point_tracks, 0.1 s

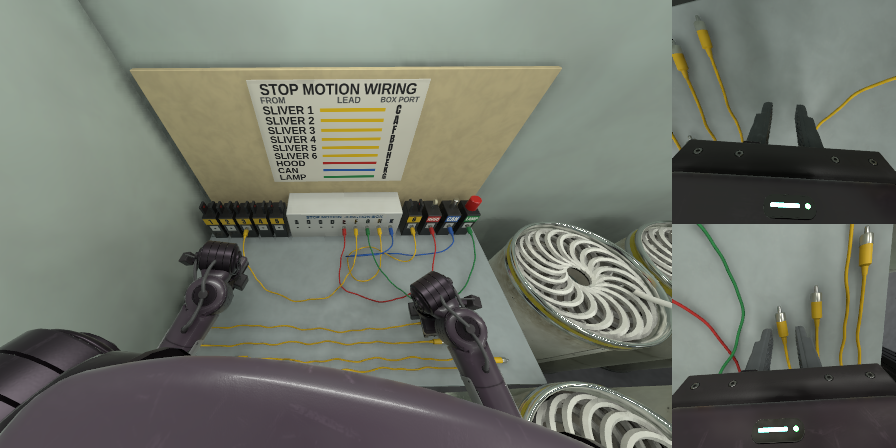R 245 260 605, 26 60 76, 1 79 -62, 27. L -290 182 631, -24 54 81, 29 -76 59, 27. Base. Head 10 52. Camera 679, 0 -62 -79
0: (428.2, 305.3, 0.514)
1: (423.4, 310.4, 0.620)
2: (428.0, 328.7, 0.591)
10: (225.8, 272.3, 0.534)
11: (236.7, 279.9, 0.645)
12: (227.4, 295.4, 0.618)
base: (0.000, 0.000, 0.000)
head: (0.175, 0.906)

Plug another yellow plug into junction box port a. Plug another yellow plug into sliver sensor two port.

0: (428.3, 305.3, 0.514)
1: (423.4, 310.4, 0.620)
2: (428.0, 328.7, 0.591)
10: (213.7, 277.7, 0.535)
11: (225.0, 285.5, 0.644)
12: (216.5, 301.6, 0.615)
